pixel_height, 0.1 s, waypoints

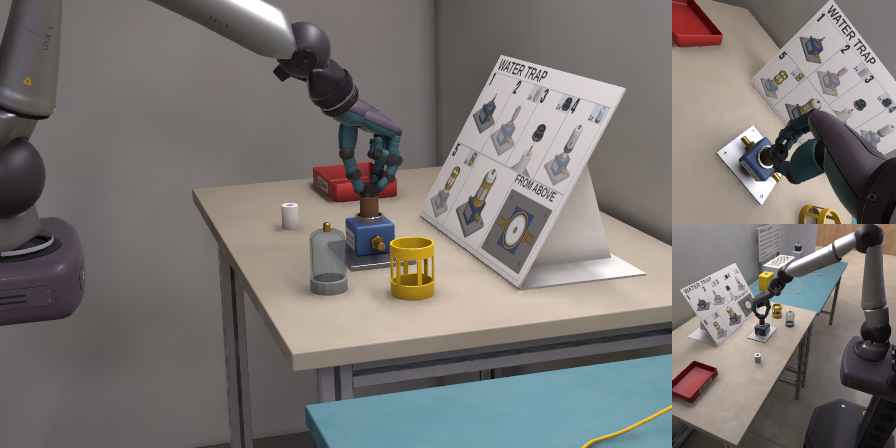R 35 380 1629, 0 100 -1, 84 1 55, 19, tips 14 29 124, 24 62 126, 5 62 125, -10 43 56, -22 42 51. Base. Camera 494, -1 26 96, 100 3 0

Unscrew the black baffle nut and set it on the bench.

R368181114501462501486t503529488i497484494m500485493r500500500l500500500 B500500500
